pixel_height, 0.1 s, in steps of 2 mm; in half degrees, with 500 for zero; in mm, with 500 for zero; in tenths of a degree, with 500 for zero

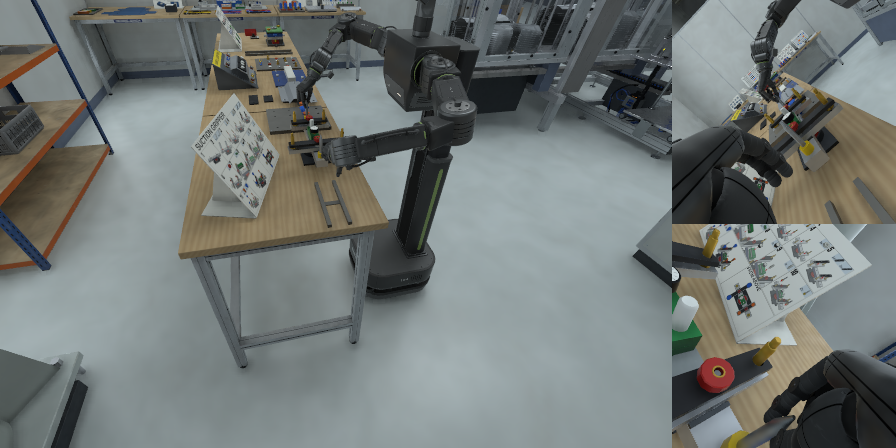R -124 559 1407, -1 100 -3, -81 -2 -58, 0, tips 6 34 105, 20 47 106, 5 38 63, -9 35 56, -18 34 51. L 11 525 848, -8 94 33, 23 34 -91, 52, tips 13 -7 105, 20 -71 106, 6 -72 105, -9 -34 55, -18 -33 50. Base. Camera 1595, 1 67 74, 100 -2 0

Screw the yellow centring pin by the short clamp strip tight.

R305104517t507504498i497492496m500500500r500500499l501500499 L335164535500500500501t500500500i500500500m500500500r500500500l500500500 B500500500
